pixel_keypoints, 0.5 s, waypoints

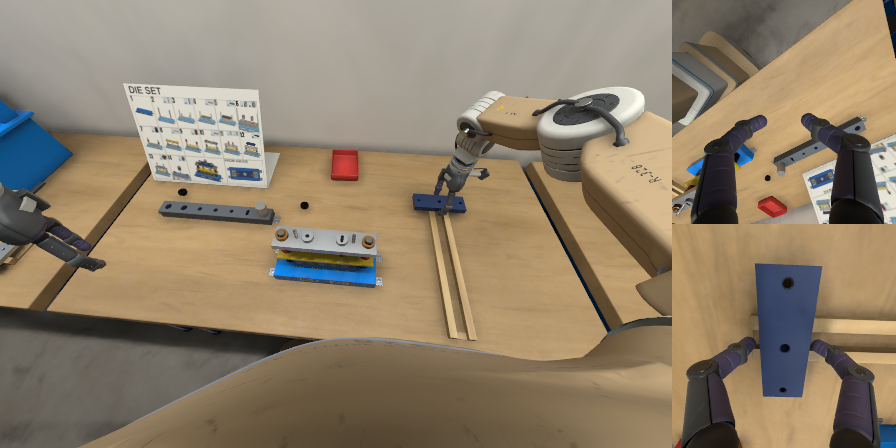R 334 -72 726, 0 55 83, -10 83 -55, 66, tips 0 -41 146, 0 41 146. L -436 52 394, 1 55 84, -80 -50 33, 40, tips 0 28 146, 0 -28 147. Base. Head -9 56. Camera 598, 0 -55 -83

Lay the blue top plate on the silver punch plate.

R618425500600456490602476511t500510500i500494500 L168486512244531507259559509t500500500i500500500 B500500500
